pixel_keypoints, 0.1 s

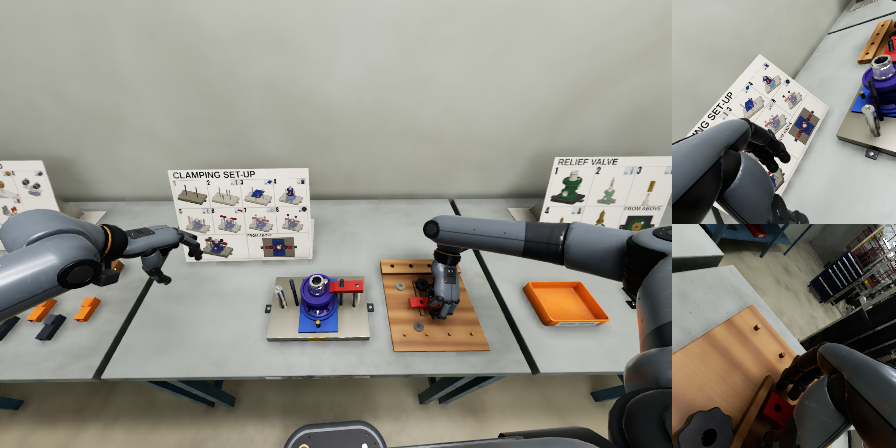R 278 221 703, -21 66 72, 3 74 -67, 46, tips 17 15 124, 26 78 125, 6 78 125, -13 40 66. L -346 93 550, 0 68 73, -47 64 -60, 57, tips 17 -10 124, 27 -84 125, 6 -84 125, -13 -40 67. Base. Head -4 47. Camera 688, 0 -68 -73

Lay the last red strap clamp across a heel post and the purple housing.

R619584504592597508599634500t500499500r500501499 L315507500330579503358544496t500501500i500500500m500499500r500500500 B500500500 E500500
